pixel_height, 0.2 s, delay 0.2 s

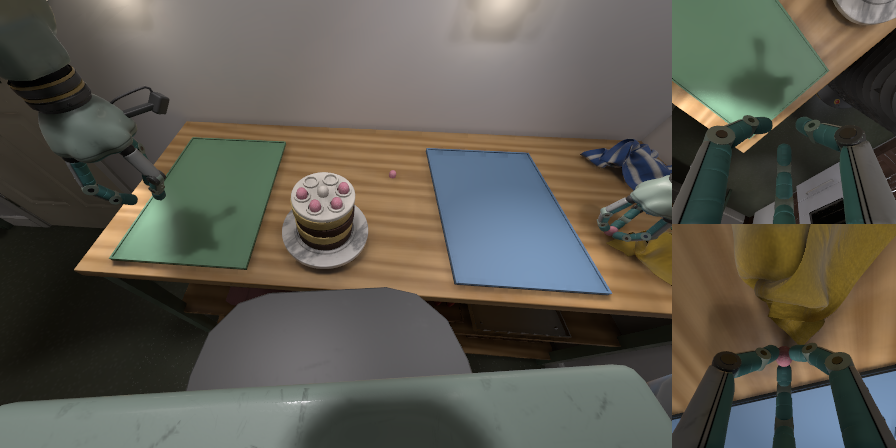R 664 482 333, 0 100 0, -79 0 -61, 14, tips 0 -15 146, 13 8 145, -13 8 145. L -321 299 287, 0 100 0, 95 0 -30, 32, tips 0 24 147, 21 -12 146, -21 -12 147. Base. Camera 512, 0 81 58, 100 0 0

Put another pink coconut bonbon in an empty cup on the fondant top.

R598212086500499500486t500512495i486491492m513491492 L143188213500500500499i499500500m500500500 B500500500
